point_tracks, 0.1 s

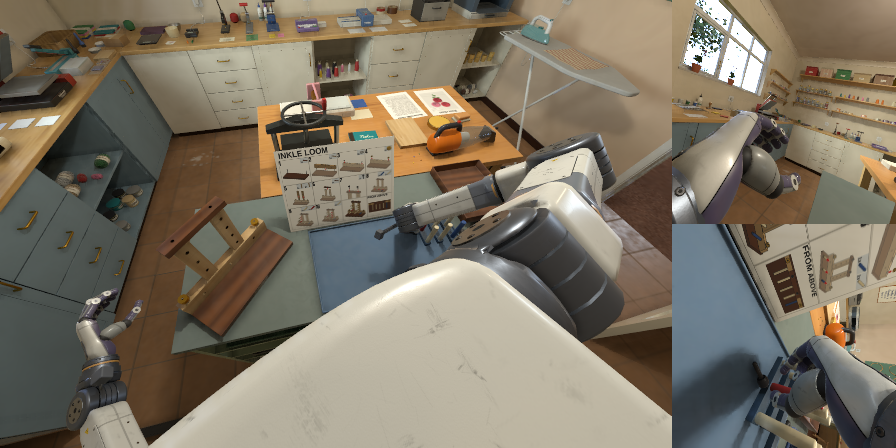R 286 7 834, 59 47 66, -15 -73 66, 15, tips 15 25 124, 15 68 125, 6 44 74, -10 40 66, -21 39 60. L -553 198 597, 12 -60 79, 79 54 29, 46, tips 15 -16 124, 20 -77 125, 4 -77 125, -13 -78 121, -28 -80 109. Base. Camera 1611, 0 -56 -83
0: (400.0, 208.1, 0.755)
1: (415.1, 228.6, 0.822)
2: (411.4, 221.4, 0.846)
3: (0.015, 0.025, 0.124)
4: (0.015, 0.068, 0.125)
5: (0.006, 0.044, 0.074)
6: (-0.010, 0.040, 0.066)
7: (-0.021, 0.039, 0.060)
10: (77.7, 345.5, 0.502)
11: (137.1, 304.0, 0.607)
12: (110.4, 292.8, 0.587)
13: (0.015, -0.016, 0.124)
14: (0.020, -0.077, 0.125)
15: (0.004, -0.077, 0.125)
16: (-0.013, -0.078, 0.121)
17: (-0.028, -0.080, 0.109)
base: (0.000, 0.000, 0.000)

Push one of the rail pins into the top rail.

0: (400.2, 208.6, 0.756)
1: (415.0, 228.9, 0.824)
2: (411.3, 221.8, 0.847)
3: (0.015, 0.025, 0.125)
4: (0.015, 0.068, 0.126)
7: (-0.021, 0.039, 0.059)
10: (77.7, 345.5, 0.502)
11: (137.3, 304.0, 0.607)
12: (110.4, 292.7, 0.587)
15: (0.004, -0.078, 0.125)
16: (-0.013, -0.077, 0.121)
17: (-0.028, -0.080, 0.110)
